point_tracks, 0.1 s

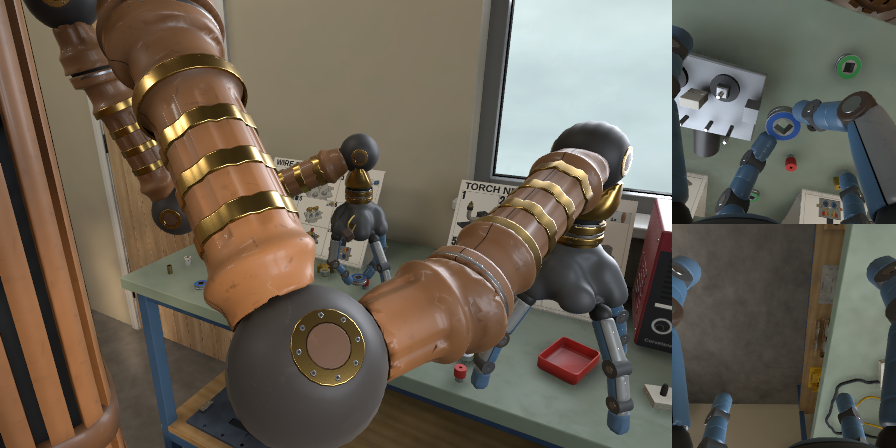R 295 187 625, 1 94 35, 96 -10 25, 195, tips 0 -110 179, 109 0 179, 0 109 179, -109 0 179. L 51 117 1053, 1 93 36, -86 20 -48, 31, tips 0 26 178, 116 0 177, 0 -25 178, -116 0 177. Base. Camera 606, -1 -94 -35
0: (565.6, 281.8, 0.583)
1: (481.3, 375.1, 0.599)
2: (615.3, 346.8, 0.652)
3: (0.000, -0.110, 0.179)
4: (0.109, 0.000, 0.179)
5: (0.000, 0.109, 0.179)
6: (-0.109, 0.000, 0.179)
10: (357.7, 225.2, 1.009)
11: (347.9, 276.6, 1.041)
12: (366.5, 271.1, 1.065)
13: (0.000, 0.026, 0.178)
14: (0.116, 0.000, 0.177)
15: (0.000, -0.025, 0.178)
16: (-0.116, 0.000, 0.177)
base: (0.000, 0.000, 0.000)

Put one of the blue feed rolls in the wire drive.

0: (565.9, 282.1, 0.583)
1: (481.5, 375.4, 0.599)
2: (615.5, 347.1, 0.652)
10: (377.1, 225.5, 0.986)
11: (370.9, 278.2, 1.017)
12: (380.9, 272.6, 1.042)
13: (0.000, 0.014, 0.173)
14: (0.115, 0.000, 0.177)
15: (0.000, -0.009, 0.170)
